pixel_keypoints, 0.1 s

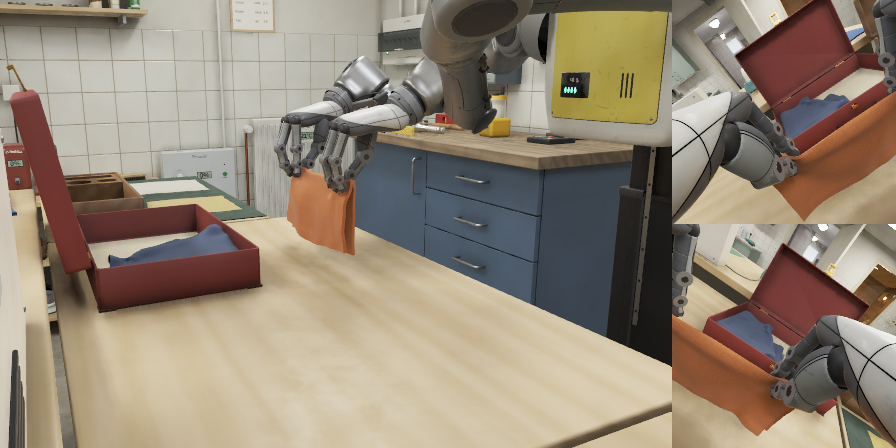R -71 -101 1140, -21 98 0, -82 -18 -54, 0, tips 17 41 134, 26 55 136, 5 59 135, -11 52 131. L 3 -68 991, -31 93 19, 88 21 42, 0, tips 17 -40 135, 27 -55 136, 4 -55 135, -11 -51 131. Base. Camera 311, -1 -97 -23

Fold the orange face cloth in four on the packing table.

R481325475470422472460418472t505539480i493476488m501488494r500500500 L533331471511442468500437468t505460480i491524487m501512494r500500500 B500500500
